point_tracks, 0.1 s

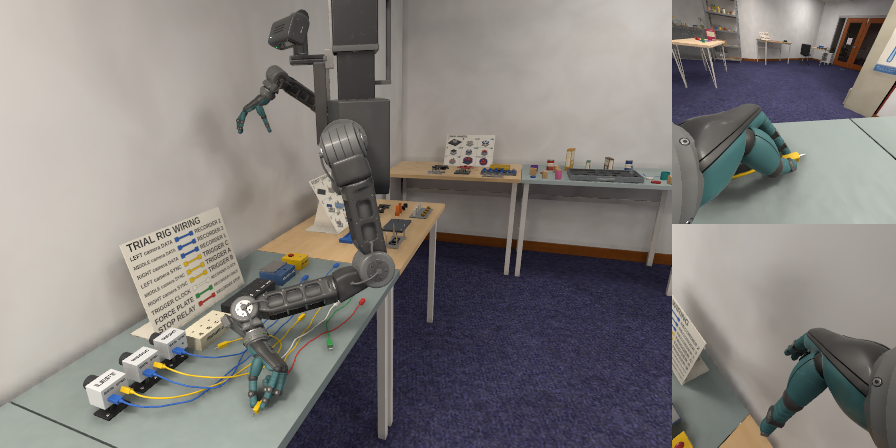R -323 -373 1629, 4 95 30, -100 3 4, 96, tips 15 -12 123, 21 106 124, 4 106 125, -13 107 122. L -172 408 938, -18 92 -35, -93 -5 36, 2, tips 18 -32 125, 16 -55 126, 7 -43 74, -10 -41 65. Base. Camera 681, -4 -95 -30
0: (250.6, 97.5, 1.592)
1: (268.2, 128.5, 1.627)
2: (239.2, 129.6, 1.631)
3: (0.015, -0.012, 0.123)
4: (0.021, 0.106, 0.124)
5: (0.004, 0.106, 0.125)
6: (-0.013, 0.107, 0.122)
10: (272.0, 347.6, 0.980)
11: (255.7, 400.4, 0.942)
12: (264.0, 402.4, 0.934)
13: (0.018, -0.032, 0.125)
14: (0.016, -0.055, 0.126)
15: (0.007, -0.043, 0.074)
16: (-0.010, -0.041, 0.065)
base: (0.000, 0.000, 0.000)

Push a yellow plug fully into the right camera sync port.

0: (250.7, 97.5, 1.592)
1: (268.3, 128.5, 1.627)
2: (239.3, 129.6, 1.631)
10: (272.4, 348.8, 0.980)
11: (256.9, 401.9, 0.942)
12: (264.5, 403.6, 0.935)
13: (0.017, -0.053, 0.117)
14: (0.020, -0.034, 0.117)
15: (0.007, -0.043, 0.071)
16: (-0.010, -0.041, 0.063)
